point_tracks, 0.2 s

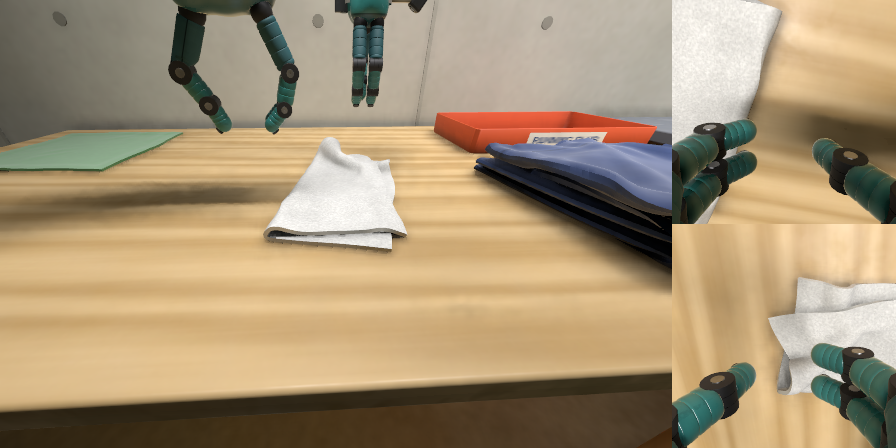R 44 -217 416, -1 82 58, 0 58 -82, 35, tips 0 -27 145, 12 25 147, -12 25 147. L -97 -118 277, 0 82 58, -98 10 -15, 35, tips 0 27 146, 12 -26 147, -12 -25 147. Base. Head 0 32. Camera 154, 0 -85 -53
0: (367.3, -6.0, 0.346)
1: (360.1, 89.2, 0.438)
2: (362.9, 94.2, 0.393)
3: (0.000, -0.027, 0.145)
4: (0.012, 0.025, 0.147)
5: (-0.012, 0.025, 0.147)
10: (217.2, -39.8, 0.207)
11: (220.3, 116.3, 0.273)
12: (272.4, 114.2, 0.281)
13: (0.000, 0.027, 0.146)
14: (0.012, -0.026, 0.147)
15: (-0.012, -0.025, 0.147)
base: (0.000, 0.000, 0.000)
head: (0.001, 0.559)

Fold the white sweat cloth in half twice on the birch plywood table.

0: (365.9, -0.9, 0.351)
1: (358.7, 92.5, 0.442)
2: (362.1, 97.6, 0.396)
3: (0.000, -0.027, 0.146)
10: (231.8, -40.6, 0.203)
11: (231.5, 118.2, 0.268)
12: (283.9, 116.2, 0.276)
14: (0.012, -0.025, 0.147)
15: (-0.012, -0.025, 0.146)
